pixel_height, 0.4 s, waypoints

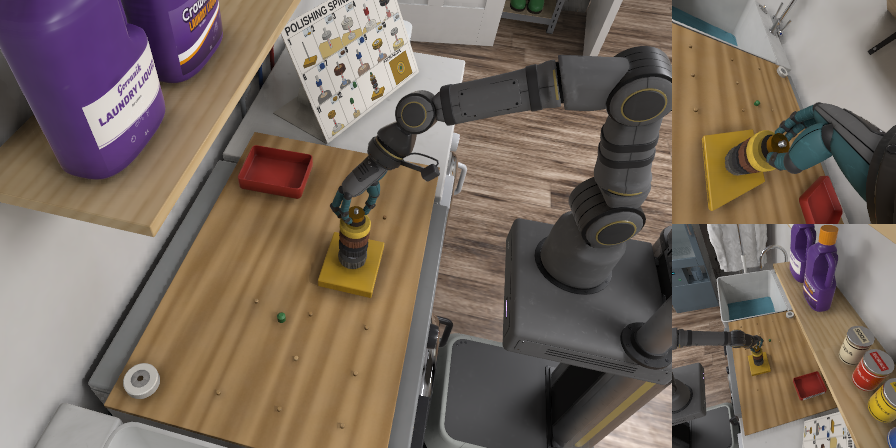R 57 719 634, 2 100 2, -92 2 -39, 24, tips 13 22 104, 20 59 105, 5 60 105. Base. Camera 902, 2 76 64, 100 -3 0

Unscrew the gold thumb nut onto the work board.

R355212183497384501485t500514496i499491498m500494499 B500500500
